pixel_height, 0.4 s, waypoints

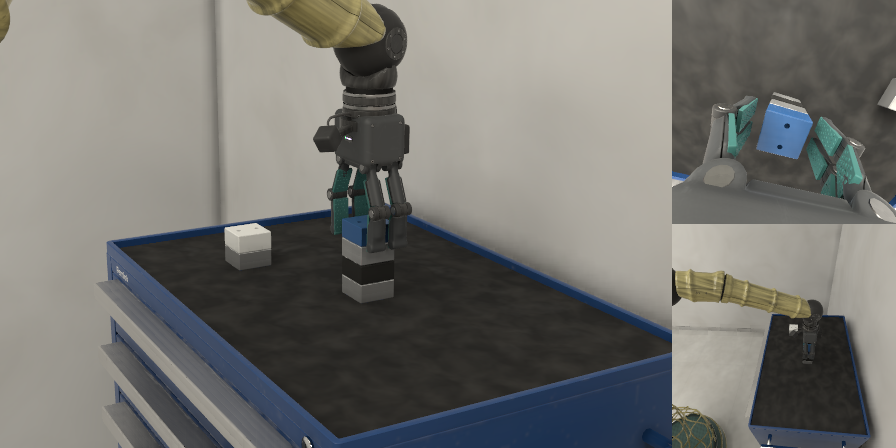R 41 373 1240, 0 100 0, -48 0 87, 76. Camera 456, 0 28 96, 100 0 0

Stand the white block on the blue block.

R332190125500500500535
